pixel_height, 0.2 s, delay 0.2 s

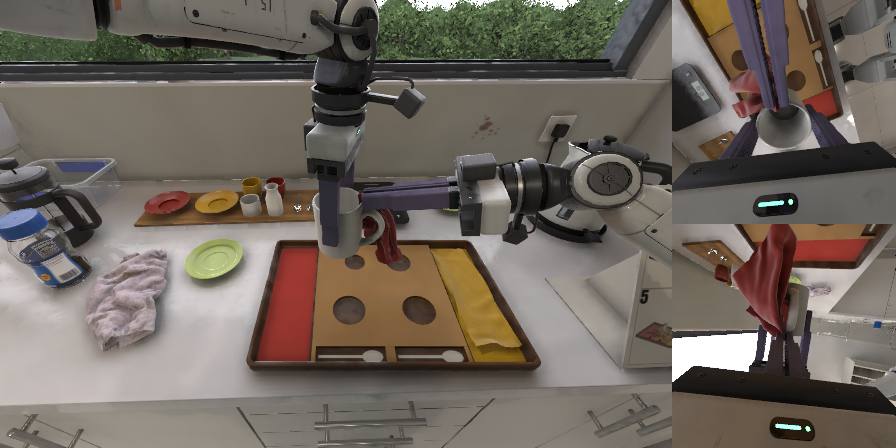R 53 219 332, -93 26 26, -27 0 -96, 5. L 3 271 343, -1 100 0, -26 0 -96, 78. Base. Head -3 39. Camera 465, 0 63 78, 100 0 0

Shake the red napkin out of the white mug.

R370198246500500500495 L337219195500500500490 B500500500
